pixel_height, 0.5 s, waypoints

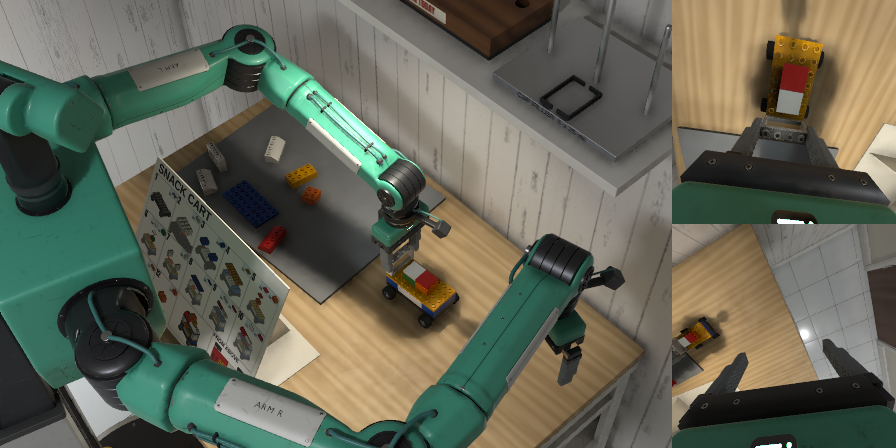R 236 1259 762, 0 100 0, 43 0 -91, 110. L 32 1483 1117, 0 100 0, -72 0 -69, 63. Base. Camera 1580, -5 78 63, 100 6 0

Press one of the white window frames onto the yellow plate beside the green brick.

R542346321 L399255094500500500490 B500500500
